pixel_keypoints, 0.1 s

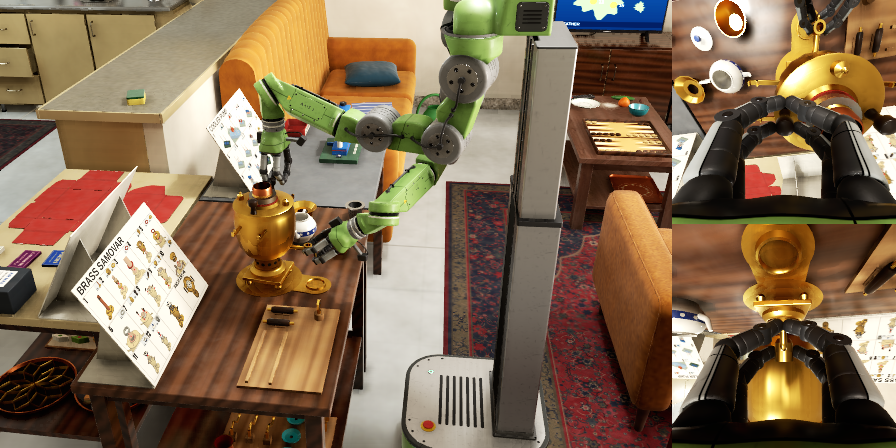R -64 79 1903, -75 42 51, -30 47 -83, 0, tips 19 -7 144, 18 6 144, -18 16 147, -18 -17 147. L -162 -124 1905, 2 87 48, -32 47 -83, 0, tips 18 8 143, 18 -6 142, -18 -16 146, -18 19 148. Base. Camera 1111, -2 -87 -49

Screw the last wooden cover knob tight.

R508514499477539499475544499t500503498i500493496m500483493r500518493 L437371499438434499441430499t500499500i500502499m500512496r500484493 B500500500
